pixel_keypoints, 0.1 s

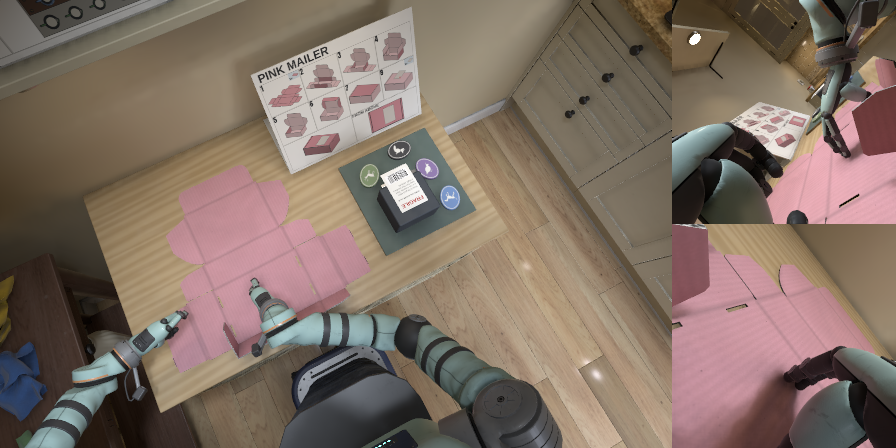R -179 198 1041, 1 28 96, -61 -76 23, 81, tips 13 -11 103, 18 89 104, 3 94 104. L -359 228 959, 38 -15 91, -57 74 36, 21, tips 13 -16 90, 14 -62 92, 5 -37 62. Base. Camera 1940, 0 -27 -96

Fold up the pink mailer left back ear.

R422613501442645500420596501t500501500i500500500m500495501 L304673507343653506353634503t500500500i500500500m500500500
